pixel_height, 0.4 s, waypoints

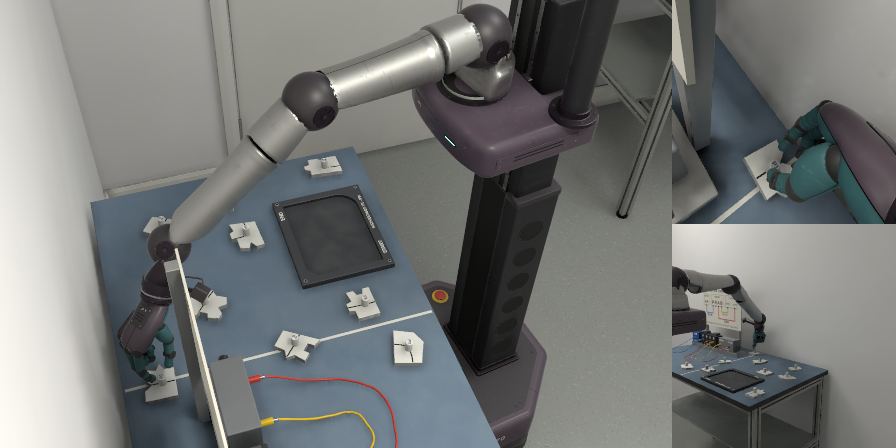R -315 1318 850, 16 98 -14, -65 0 -76, 13, tips 15 27 124, 15 66 125, 6 43 73, -10 40 65, -21 39 59. Camera 1378, 0 74 68, 100 0 0

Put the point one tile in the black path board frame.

R159375032499500500492t500506499i501494499m500500497r500500497l500500497
